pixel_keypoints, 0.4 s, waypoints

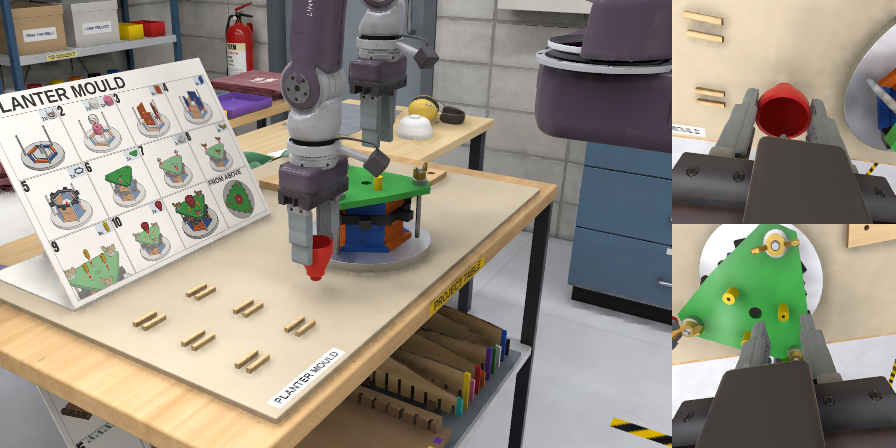R 65 -138 1096, 0 92 38, 53 -32 78, 32. L -29 32 952, 0 92 38, 55 -32 77, 49. Base. Camera 467, 0 -93 -38

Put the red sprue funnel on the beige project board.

R542274507532394506548382506 L477420505490532501466555509 B500500500
